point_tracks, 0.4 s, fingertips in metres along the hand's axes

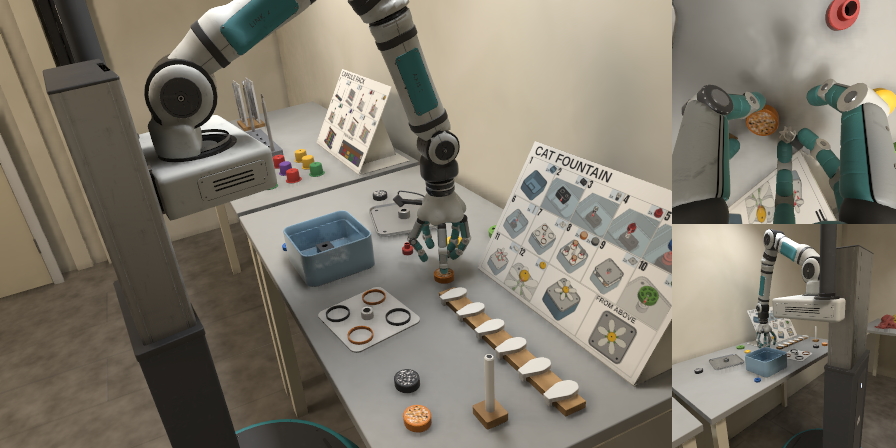R 240 62 1213, 14 88 45, 98 -18 6, 44, tips 0 -45 147, 48 -16 147, 15 19 149, -12 17 147, -60 -19 147. Base. Camera 686, -14 -88 -45
0: (440.2, 202.5, 1.160)
1: (429.1, 253.7, 1.211)
2: (456.7, 248.3, 1.215)
3 thumb: (0.000, -0.045, 0.147)
4 index: (0.048, -0.016, 0.147)
5 middle: (0.015, 0.019, 0.149)
6 ring: (-0.012, 0.017, 0.147)
7 little: (-0.060, -0.019, 0.147)
base: (0.000, 0.000, 0.000)

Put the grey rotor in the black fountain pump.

0: (431.9, 169.1, 1.153)
1: (423.6, 223.4, 1.198)
2: (447.4, 215.1, 1.216)
3 thumb: (0.000, -0.045, 0.146)
4 index: (0.049, -0.016, 0.147)
5 middle: (0.013, 0.018, 0.148)
6 ring: (-0.010, 0.018, 0.147)
